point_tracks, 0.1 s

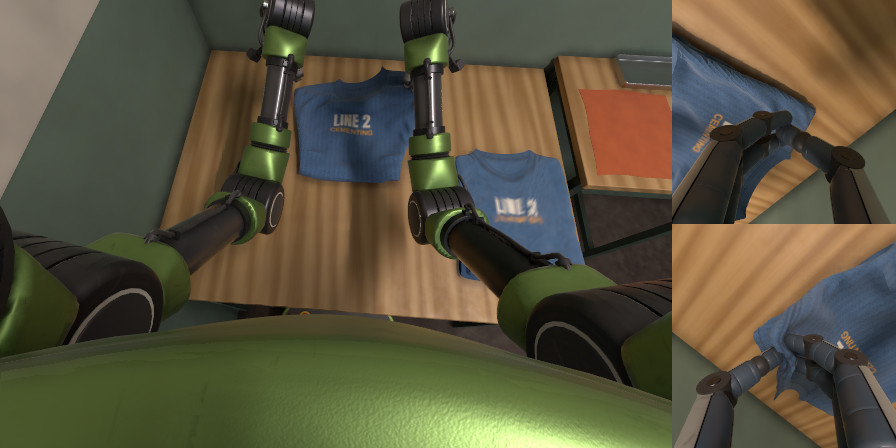R 203 -352 762, 1 25 97, -64 75 -19, 0, tips 0 -7 142, 12 8 144, -12 9 144. L -117 -373 773, 0 25 97, -51 -83 22, 0, tips 0 1 140, 12 -1 144, -12 -2 144. Base. Camera 739, 0 -35 -94
0: (430.1, 42.5, 0.646)
1: (418.6, 79.5, 0.764)
2: (413.9, 84.8, 0.760)
3: (0.000, -0.007, 0.142)
4: (0.012, 0.008, 0.144)
5: (-0.012, 0.009, 0.144)
10: (280.4, 35.3, 0.656)
11: (286.8, 72.6, 0.775)
12: (290.6, 78.4, 0.770)
13: (0.000, 0.001, 0.140)
14: (0.012, -0.001, 0.144)
15: (-0.012, -0.002, 0.144)
base: (0.000, 0.000, 0.000)

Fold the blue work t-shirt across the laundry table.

0: (433.2, 42.8, 0.621)
1: (420.4, 80.1, 0.740)
2: (415.8, 85.9, 0.736)
3: (0.000, 0.010, 0.132)
4: (0.012, -0.006, 0.138)
5: (-0.012, -0.006, 0.138)
10: (278.4, 35.7, 0.631)
11: (285.5, 73.0, 0.750)
12: (289.0, 79.2, 0.746)
13: (0.000, -0.012, 0.132)
14: (0.012, 0.013, 0.137)
15: (-0.012, 0.011, 0.137)
